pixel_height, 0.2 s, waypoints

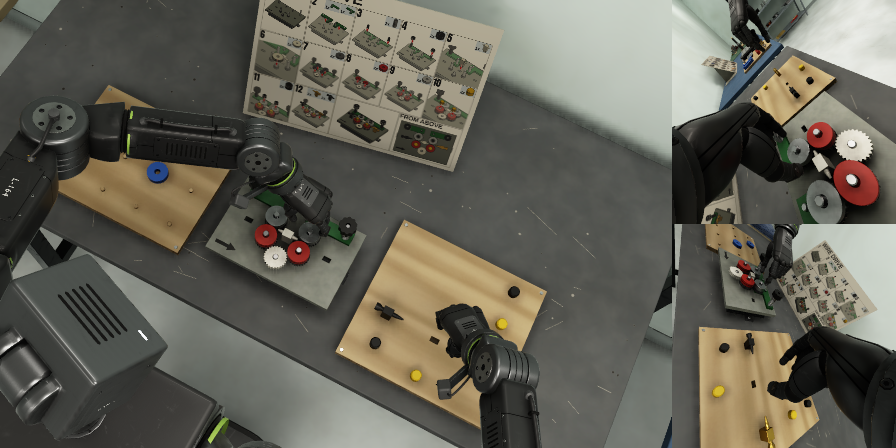R 272 1253 295, 0 100 0, -30 0 95, 16, tips 12 19 104, 13 60 105, 5 36 63, -8 34 55, -18 33 50. L 53 1301 497, 2 100 -2, -89 3 46, 28, tips 12 -12 104, 12 -67 105, 5 -36 62, -8 -34 54, -18 -33 48. Base. Camera 1396, 7 93 36, 100 -8 0

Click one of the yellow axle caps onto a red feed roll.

R427359111501500501501t500500500i500499499m499501500r500500500l500500500 L287207141500487501501t500500500i500500500m500500500r500500500l500500500 B500500500
